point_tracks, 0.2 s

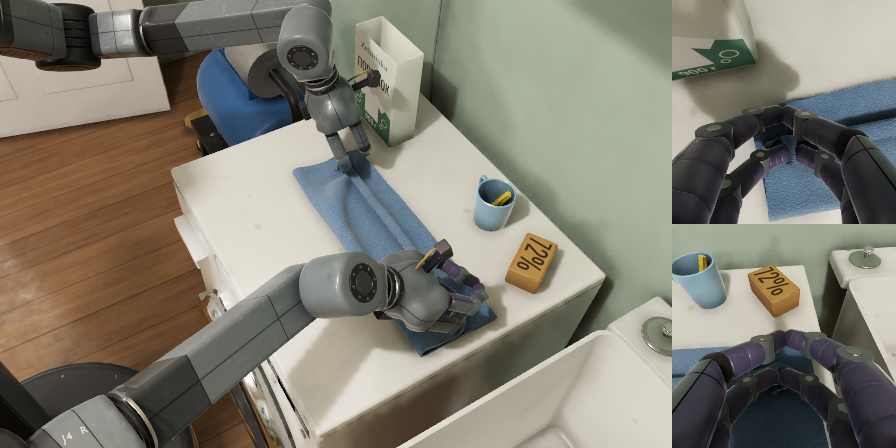R 194 107 953, 71 12 70, 44 70 -57, 0, tips 22 -4 176, 22 8 177, -22 3 175, -22 -16 176. L 31 -135 1163, 29 54 79, 29 74 -61, 0, tips 22 4 176, 22 -8 178, -22 -1 174, -22 19 175. Camera 861, 0 -63 -77
0: (413.8, 289.4, 0.869)
1: (458.6, 287.8, 0.959)
2: (465.9, 297.8, 0.947)
3: (0.022, -0.004, 0.176)
4: (0.022, 0.008, 0.177)
5: (-0.022, 0.003, 0.175)
6: (-0.022, -0.016, 0.176)
10: (332.4, 106.3, 1.068)
11: (353.1, 154.2, 1.157)
12: (349.9, 147.1, 1.169)
13: (0.022, 0.004, 0.176)
14: (0.022, -0.008, 0.178)
15: (-0.022, -0.001, 0.174)
16: (-0.022, 0.019, 0.175)

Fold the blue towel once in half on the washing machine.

0: (413.7, 290.2, 0.868)
1: (458.1, 287.8, 0.959)
2: (466.7, 299.4, 0.946)
3: (0.022, -0.017, 0.175)
4: (0.022, 0.018, 0.175)
5: (-0.022, 0.018, 0.175)
6: (-0.022, -0.019, 0.175)
10: (331.8, 106.9, 1.069)
11: (352.7, 155.2, 1.157)
12: (349.0, 146.9, 1.171)
13: (0.022, 0.019, 0.175)
14: (0.022, -0.017, 0.174)
15: (-0.022, -0.018, 0.175)
16: (-0.022, 0.020, 0.175)
